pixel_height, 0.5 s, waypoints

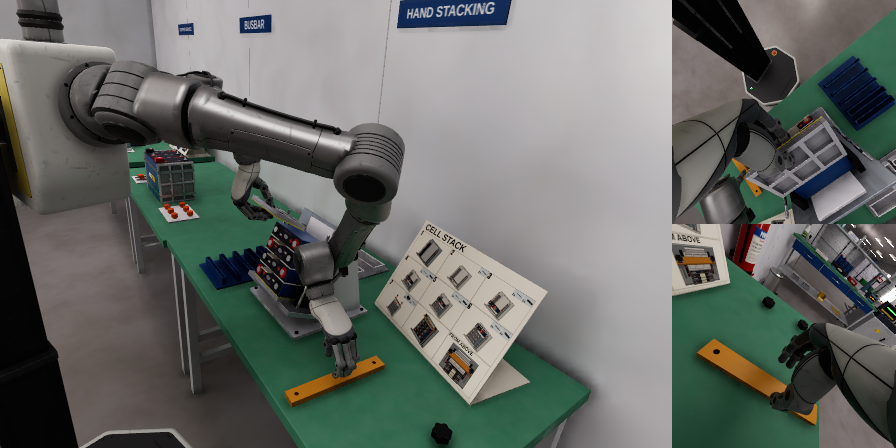R 47 617 712, 0 100 -1, 53 -1 -85, 49, tips 13 18 134, 25 83 136, 7 83 136, -11 84 131. L -151 356 953, 58 70 41, 62 -71 33, 2, tips 17 -40 133, 25 -59 135, 6 -59 134, -12 -58 131. Base. Camera 682, 3 38 93, 100 -7 0

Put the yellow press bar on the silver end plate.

R337370032501500501499t500499500i500501500 L270214307509498491498t494488495i498510496m500505498r500502499 B500500500
